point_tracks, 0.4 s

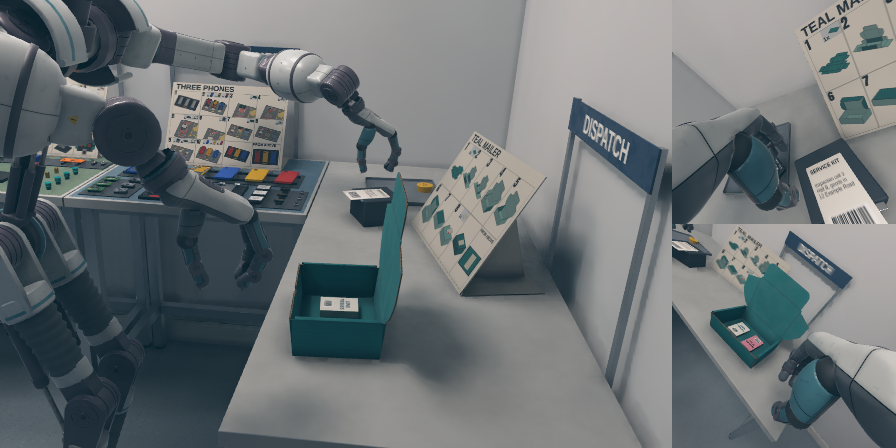R -167 74 903, -4 93 36, 96 -6 27, 36, tips 21 30 153, 30 86 154, 6 86 154. L 116 -165 1738, -4 93 35, -93 9 -36, 60, tips 21 -18 153, 30 -98 155, 6 -99 155. Base. Camera 1447, 4 -93 -36
0: (218.7, 195.7, 0.860)
1: (201.9, 274.8, 0.896)
2: (240.3, 271.5, 0.911)
3: (0.021, 0.030, 0.153)
4: (0.030, 0.086, 0.154)
5: (0.006, 0.086, 0.154)
10: (378.8, 122.4, 1.695)
11: (362.9, 165.4, 1.723)
12: (388.6, 163.7, 1.752)
13: (0.021, -0.018, 0.153)
14: (0.030, -0.098, 0.155)
15: (0.006, -0.099, 0.155)
base: (0.000, 0.000, 0.000)

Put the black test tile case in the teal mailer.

0: (218.8, 196.1, 0.861)
1: (201.8, 275.1, 0.896)
2: (240.3, 271.9, 0.911)
3: (0.022, 0.030, 0.153)
5: (0.006, 0.087, 0.154)
10: (388.6, 121.0, 1.785)
11: (374.9, 162.6, 1.806)
12: (396.1, 159.6, 1.849)
13: (0.022, -0.018, 0.153)
14: (0.030, -0.099, 0.155)
15: (0.005, -0.099, 0.155)
